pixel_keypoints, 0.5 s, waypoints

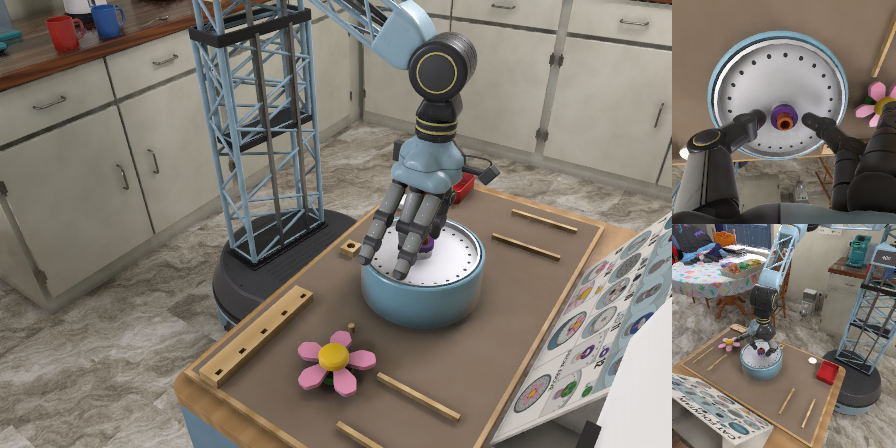R 141 21 904, -3 86 50, -59 39 -70, 48, tips 0 -37 176, 30 124 157, 0 35 178, -30 124 157. Camera 666, -4 -82 -58

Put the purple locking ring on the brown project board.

R590424494595506501574537500t500500500i500500500m500500500r500500500
